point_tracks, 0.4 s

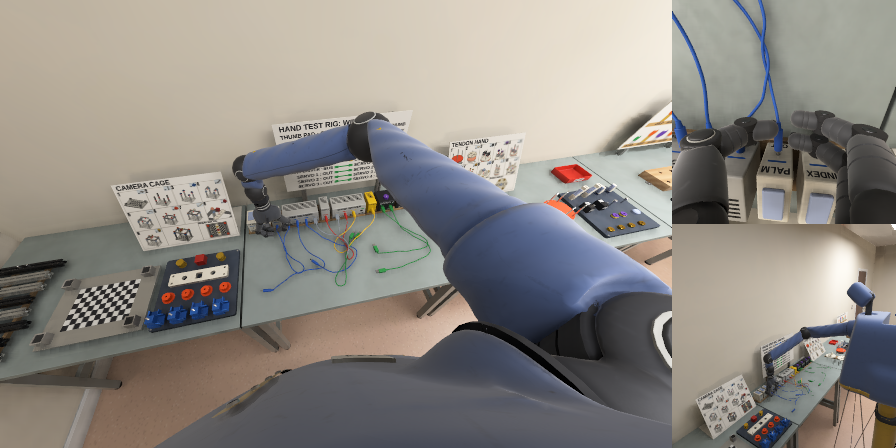R -276 36 1030, 7 60 80, -98 20 -7, 12, tips 0 -18 158, 15 17 160, -15 16 160. Base. Head -12 52. Camera 878, 0 -61 -79
0: (267.0, 214.4, 0.934)
1: (278.6, 230.2, 1.031)
2: (271.6, 231.6, 1.029)
3: (0.000, -0.018, 0.158)
4: (0.015, 0.017, 0.160)
5: (-0.015, 0.016, 0.160)
base: (0.000, 0.000, 0.000)
head: (-0.208, 0.907)

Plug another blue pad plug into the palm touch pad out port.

0: (267.1, 213.5, 0.937)
1: (278.6, 229.3, 1.034)
2: (271.6, 230.8, 1.032)
